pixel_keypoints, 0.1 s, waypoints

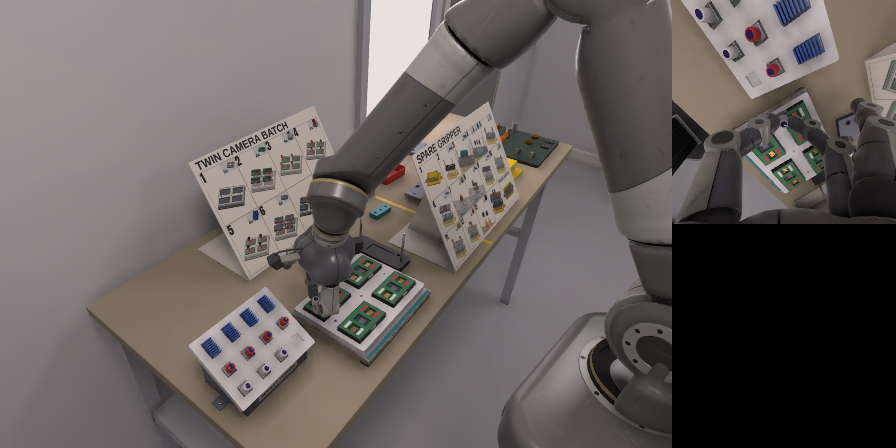R -37 139 868, -16 69 71, -34 -71 62, 9, tips 0 -17 175, 30 96 176, 0 15 178, -30 95 176. Base. Camera 739, 0 -81 -59

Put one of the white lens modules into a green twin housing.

R485534547483604541479591535t500507497i500500500m500488495r500501499
